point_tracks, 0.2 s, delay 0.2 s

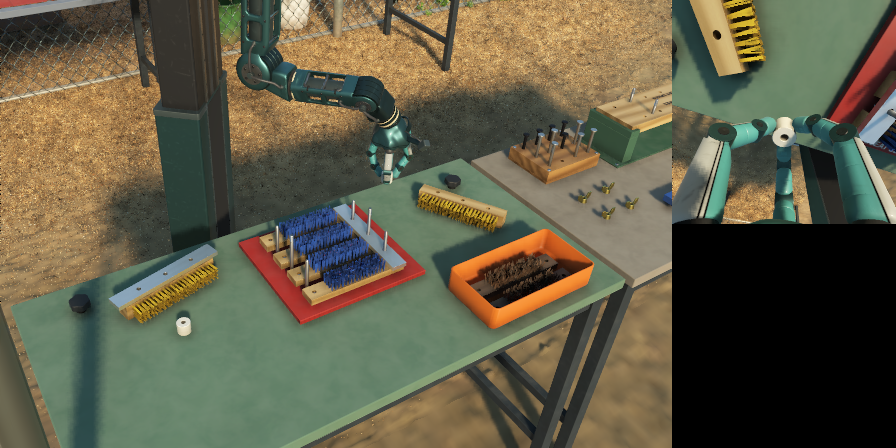R 127 -123 1749, -4 79 61, -92 21 -33, 24, tips 0 -20 151, 17 10 151, -18 10 151. Base. Camera 1044, 4 -79 -61
0: (390.6, 131.0, 1.676)
1: (394.3, 171.8, 1.756)
2: (378.5, 175.0, 1.742)
3: (0.000, -0.020, 0.151)
4: (0.017, 0.010, 0.151)
5: (-0.018, 0.010, 0.151)
base: (0.000, 0.000, 0.000)

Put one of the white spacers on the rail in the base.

0: (387.2, 120.3, 1.595)
1: (389.1, 164.9, 1.670)
2: (377.3, 165.4, 1.666)
3: (0.000, -0.014, 0.149)
4: (0.009, 0.005, 0.147)
5: (-0.010, 0.005, 0.147)
